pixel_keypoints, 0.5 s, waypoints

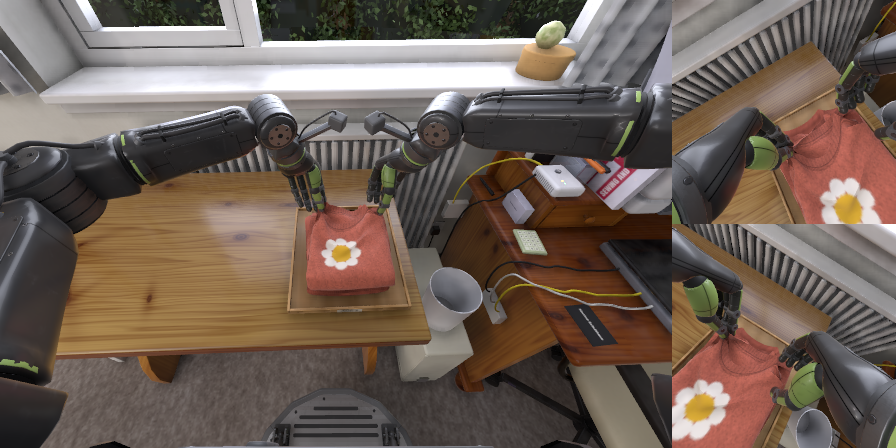R 89 -47 569, -23 84 49, -15 -52 84, 41, tips 14 19 124, 21 74 126, 4 74 126, -13 75 121, -27 77 109. L -35 -44 584, 26 86 44, -1 46 -89, 0, tips 16 -43 124, 21 -53 127, 4 -49 126, -13 -47 122, -28 -49 109. Base. Head 0 49. Camera 514, 0 -66 -75

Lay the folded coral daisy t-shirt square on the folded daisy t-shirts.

R560395474543483502537462487t500500500i501500500m500500500r500500500l500500500 L466391511482472502483466502t505460474i497527487m501513492r500500500l500500500 B500500500
